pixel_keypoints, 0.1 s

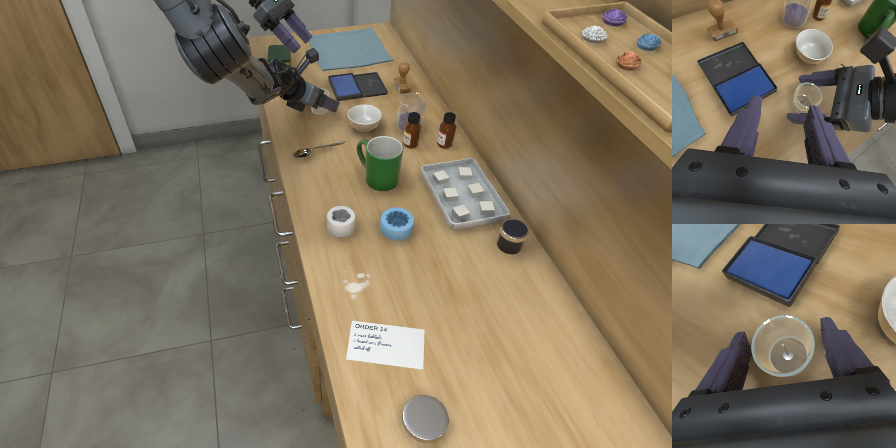R -38 -324 1329, 48 2 87, 78 45 -44, 76. L -91 -464 1292, 66 71 23, -48 64 -60, 48. Base. Camera 1522, -1 -69 -72

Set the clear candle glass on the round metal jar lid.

R460296502 L431170500
